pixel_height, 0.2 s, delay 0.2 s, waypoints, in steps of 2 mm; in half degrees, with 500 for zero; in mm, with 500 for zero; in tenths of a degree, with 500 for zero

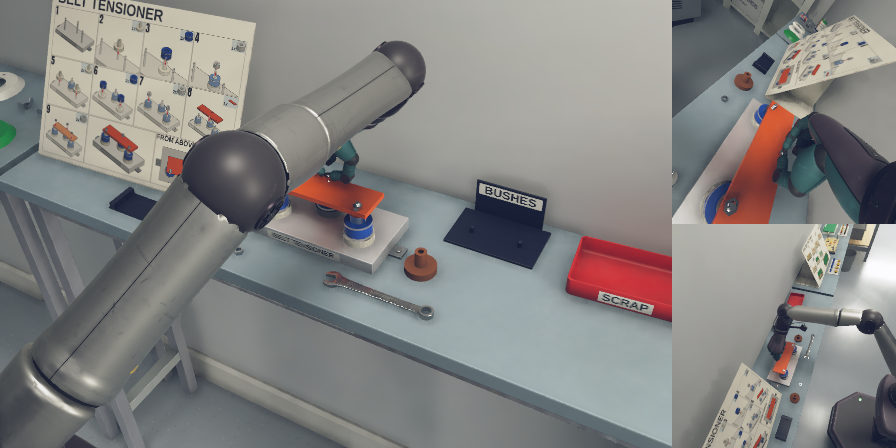R -49 682 928, 0 100 0, -82 0 57, 3, tips 18 34 106, 18 59 107, 7 44 74, -10 40 66, -21 39 60. Base. Camera 1641, -4 64 77, 100 6 0

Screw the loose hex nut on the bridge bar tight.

R328177479500548500498t501502498i501496499m500500498r500500499l499501499 B500500500
